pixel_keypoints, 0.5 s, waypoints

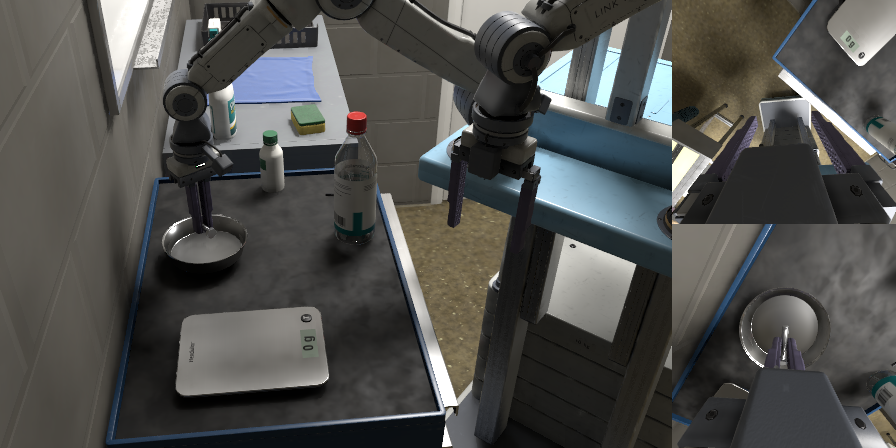R -232 0 1243, 0 82 57, 77 -37 52, 8. L 192 7 917, 0 82 57, -78 -36 51, 80. Camera 786, 0 -82 -57

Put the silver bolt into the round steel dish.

R360419506363509508372503504 L659385500
